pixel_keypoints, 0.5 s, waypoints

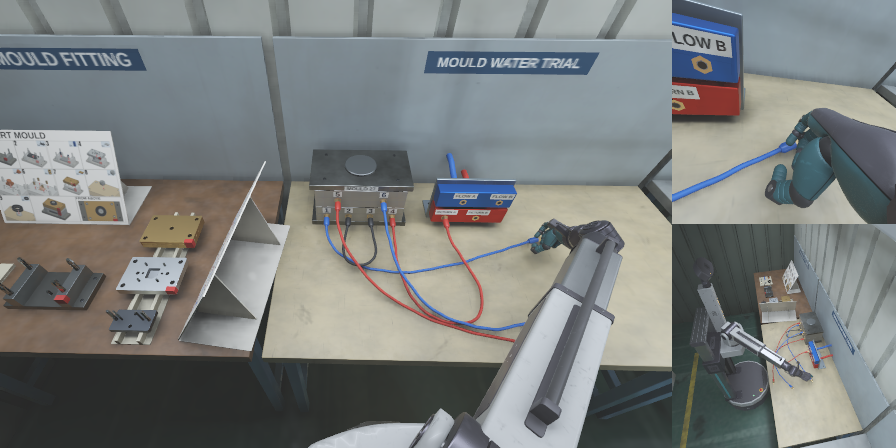R 603 58 1002, -35 50 79, 52 -60 60, 14, tips 17 24 104, 17 72 105, 7 36 87, -9 32 78, -18 32 70. Base. Camera 823, 0 -66 -75

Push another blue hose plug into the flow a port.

R727493516692526518693518512t500500501i500500500m500500499r500499499l500500501 B500500500
